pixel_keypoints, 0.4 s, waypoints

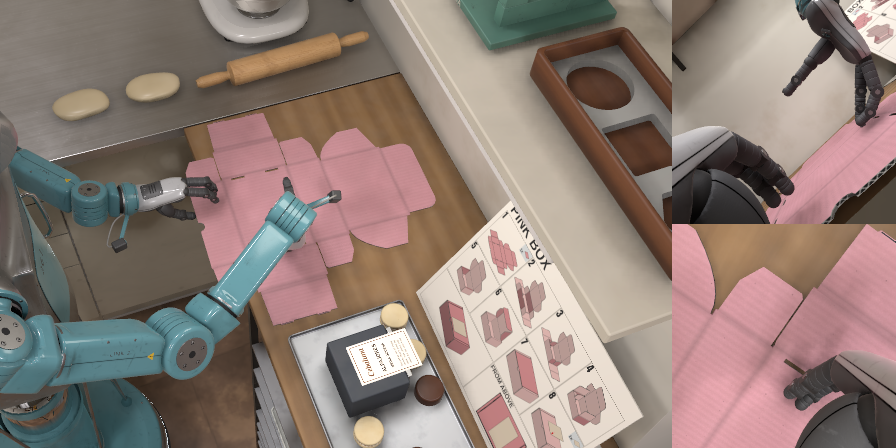R -93 -28 1662, -17 -53 83, 2 84 54, 96, tips 15 -12 123, 21 106 124, 4 106 125. L -272 -36 1727, 58 25 77, -74 55 38, 50, tips 15 -14 125, 21 -79 125, 4 -79 125. Base. Camera 2353, 6 -55 -83

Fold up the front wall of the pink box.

R460530504450443504453517504 L330445502360485502385454501t500500500i499500500m500500501 B501500500
